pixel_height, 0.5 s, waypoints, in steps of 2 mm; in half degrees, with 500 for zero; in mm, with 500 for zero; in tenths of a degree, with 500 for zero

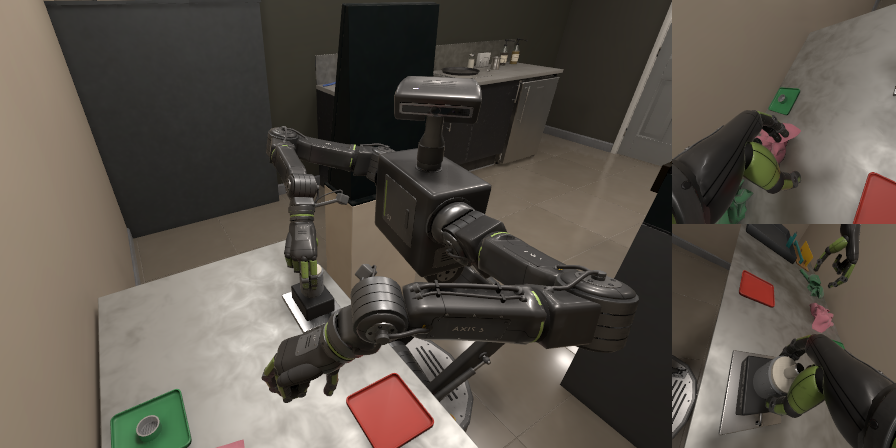R -69 590 708, 0 100 0, 4 0 -100, 59, tips 16 9 125, 24 83 125, 6 83 125, -10 43 56, -22 42 51. L -52 524 357, 0 100 1, 99 0 -12, 56, tips 15 -11 124, 24 -82 126, 6 -82 125, -10 -40 66, -21 -39 60. Base. Camera 1523, 0 53 85, 100 1 0

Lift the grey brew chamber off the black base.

R309275466501534500506t500498500i499503500m500504500r500497509l501498505 L305385499500498500501t500500500i500500500m500500500r500500500l500500500 B500500500
